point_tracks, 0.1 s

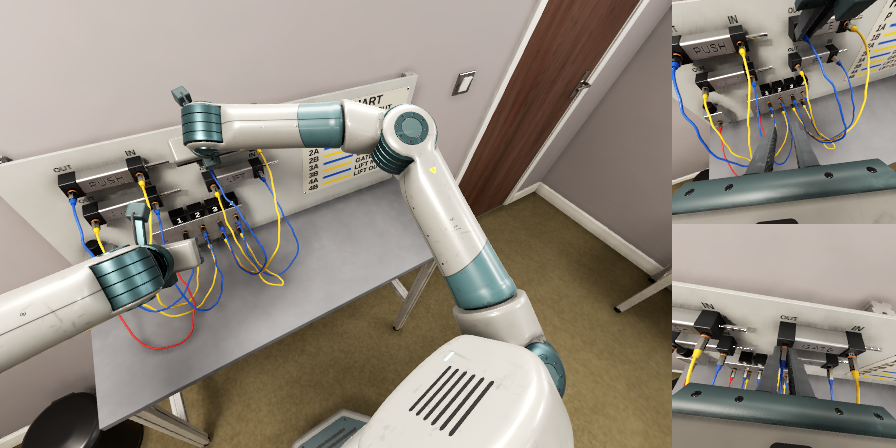R -319 -157 755, -39 1 92, 86 -35 37, 14. L -325 52 652, -21 -7 98, 95 -24 18, 27. Base. Camera 868, 6 -65 -75
0: (204.6, 147.0, 0.644)
1: (197.3, 160.4, 0.748)
2: (211.7, 156.6, 0.761)
10: (161.4, 257.9, 0.535)
11: (192.5, 244.9, 0.657)
12: (169.1, 250.6, 0.648)
base: (0.000, 0.000, 0.000)

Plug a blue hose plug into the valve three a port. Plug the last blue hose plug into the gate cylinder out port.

0: (204.1, 145.9, 0.648)
1: (199.4, 157.7, 0.754)
2: (207.7, 155.5, 0.762)
10: (161.3, 257.5, 0.537)
11: (192.4, 244.7, 0.658)
12: (169.0, 250.4, 0.649)
